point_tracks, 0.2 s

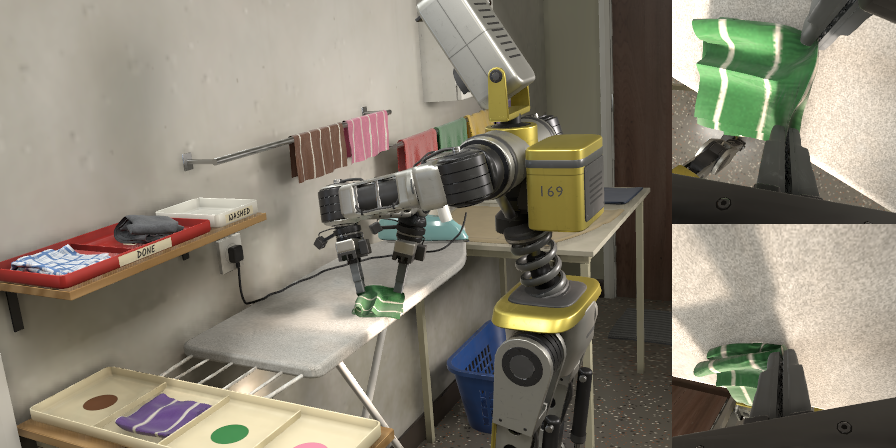R 60 157 1870, 22 97 -6, 28 0 96, 2. L 152 153 1838, -18 97 16, 25 -12 96, 2. Base. Camera 1513, -10 -97 -24
0: (348.6, 239.2, 1.877)
1: (358.5, 287.3, 1.860)
2: (360.7, 286.5, 1.881)
10: (407.9, 238.2, 1.819)
11: (398.8, 285.4, 1.849)
12: (397.3, 287.2, 1.828)
base: (0.000, 0.000, 0.000)

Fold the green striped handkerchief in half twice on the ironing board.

0: (350.4, 239.6, 1.888)
1: (360.2, 287.4, 1.871)
2: (362.2, 286.7, 1.891)
10: (409.1, 238.9, 1.829)
11: (400.0, 286.0, 1.859)
12: (398.7, 287.6, 1.839)
